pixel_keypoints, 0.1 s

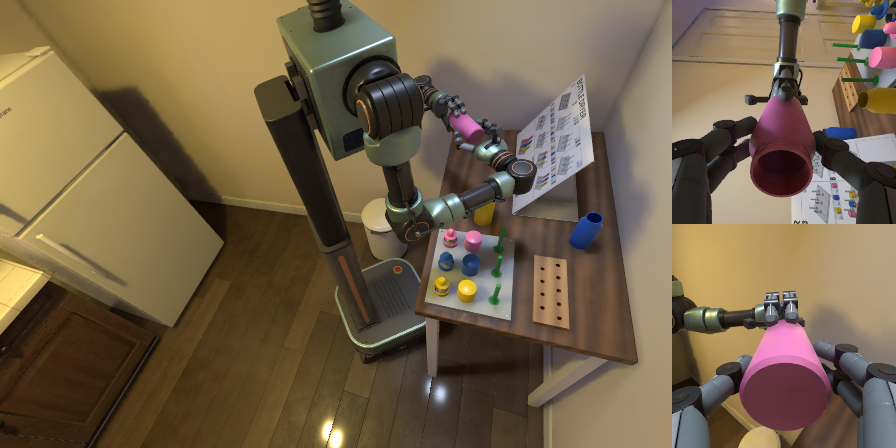R 405 -288 1003, -32 -71 63, 92 -39 3, 53, tips 0 -35 145, 12 35 147, -12 34 147. L 388 -325 1036, 32 70 -63, 24 59 77, 48, tips 0 33 145, 12 -32 146, -12 -33 147. Base. Camera 994, -23 -60 -77

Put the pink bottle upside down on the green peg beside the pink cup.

R654392500622364500638354500t500519496i500483497m500485497 L601319500620356495621335506t500491499i500507499m500507499 B500500500
